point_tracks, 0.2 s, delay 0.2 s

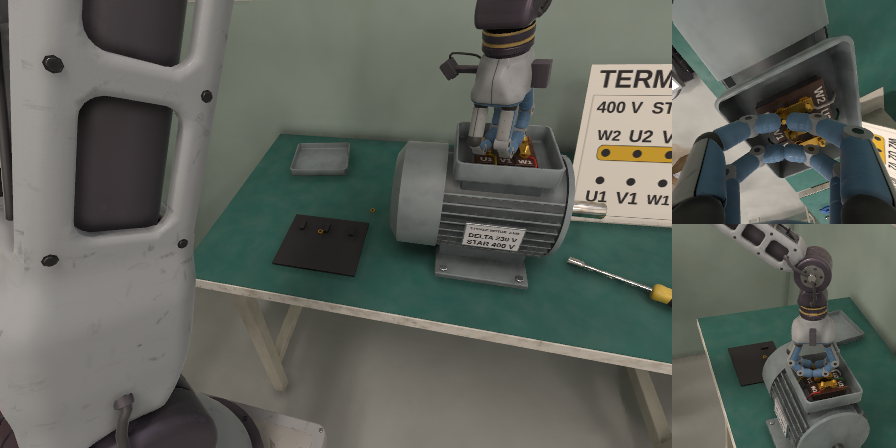R 254 -116 547, 25 71 66, 60 -65 48, 5, tips 19 -10 130, 18 10 131, -18 6 130, -18 -6 130. Base. Camera 535, -7 -73 -68
0: (504.4, 70.9, 0.468)
1: (495.9, 152.3, 0.541)
2: (501.8, 143.7, 0.553)
3: (0.019, -0.010, 0.130)
4: (0.018, 0.010, 0.131)
5: (-0.018, 0.006, 0.130)
6: (-0.018, -0.006, 0.130)
base: (0.000, 0.000, 0.000)

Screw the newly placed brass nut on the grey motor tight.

0: (501.7, 71.8, 0.468)
1: (494.2, 152.8, 0.541)
2: (501.1, 146.2, 0.549)
3: (0.019, -0.007, 0.128)
4: (0.018, 0.003, 0.128)
5: (-0.018, 0.003, 0.128)
6: (-0.018, -0.003, 0.128)
